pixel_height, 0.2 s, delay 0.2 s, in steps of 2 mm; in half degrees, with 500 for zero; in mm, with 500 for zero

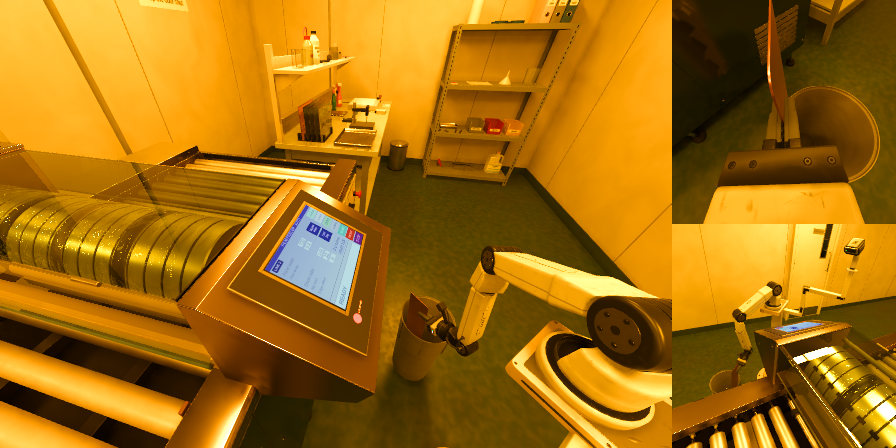R 343 861 545, -45 35 82, 85 -13 52, 1. Camera 1461, 0 60 80, 100 0 0

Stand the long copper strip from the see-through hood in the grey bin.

R420317289500500499499
